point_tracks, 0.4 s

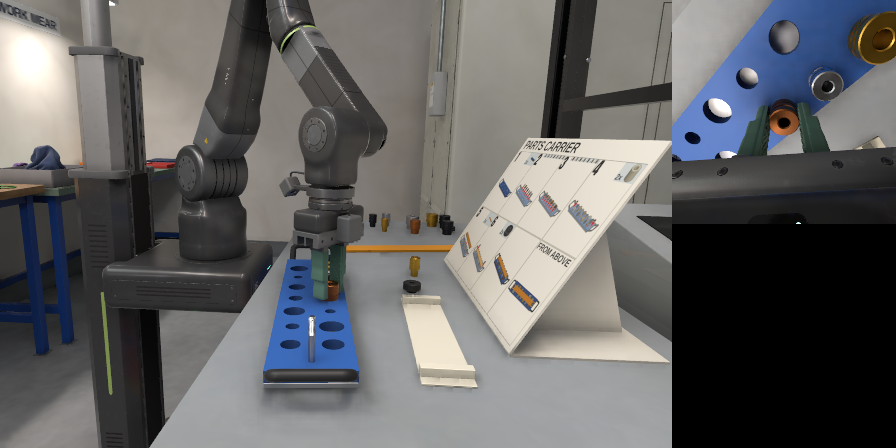R -11 95 671, -2 98 19, 60 -14 79, 28. Base. Camera 264, 2 -98 -20
0: (329.4, 207.2, 0.648)
1: (317.6, 290.6, 0.653)
2: (337.2, 282.6, 0.690)
base: (0.000, 0.000, 0.000)

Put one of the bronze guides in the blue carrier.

0: (329.1, 208.2, 0.648)
1: (314.1, 292.9, 0.647)
2: (339.6, 282.2, 0.697)
